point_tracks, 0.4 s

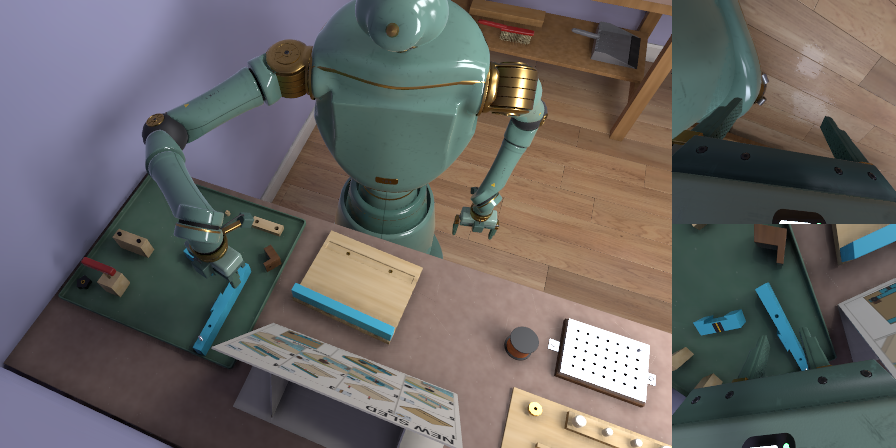R -234 110 1047, 4 53 85, 81 48 -33, 43. L 467 31 1682, 3 53 85, 99 13 -12, 110. Base. Camera 1871, -3 -53 -85
0: (210.8, 247.4, 0.945)
1: (214.1, 267.2, 1.057)
2: (236.1, 282.3, 1.036)
10: (478.9, 213.0, 1.580)
11: (490.7, 234.6, 1.674)
12: (452.1, 229.7, 1.689)
base: (0.000, 0.000, 0.000)

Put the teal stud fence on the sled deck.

0: (188.1, 278.3, 0.916)
1: (191.7, 298.8, 1.024)
2: (218.1, 309.1, 1.010)
